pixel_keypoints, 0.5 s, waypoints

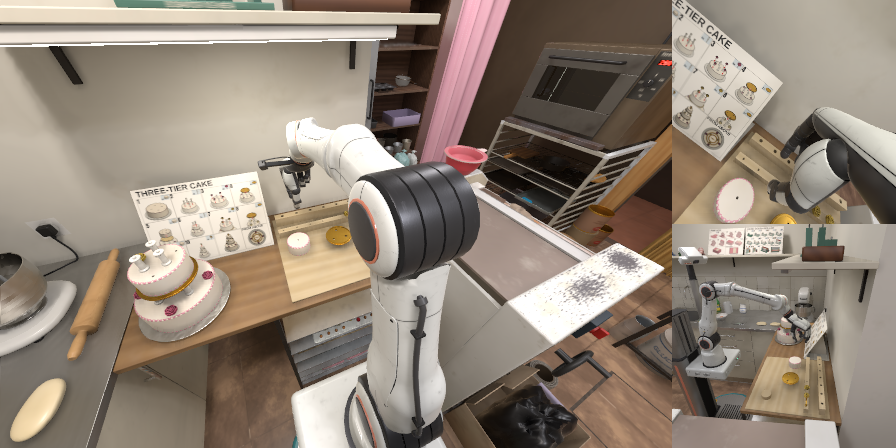R -151 -91 805, 0 75 66, -42 -60 68, 25, tips 21 34 176, 21 99 178, 9 61 105, -14 57 93, -30 56 85. Base. Camera 1599, 0 -75 -66

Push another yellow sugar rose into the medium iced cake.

R499425656501467650496461635t500499500i500499500m500500500r500500500l500500500 B500500500
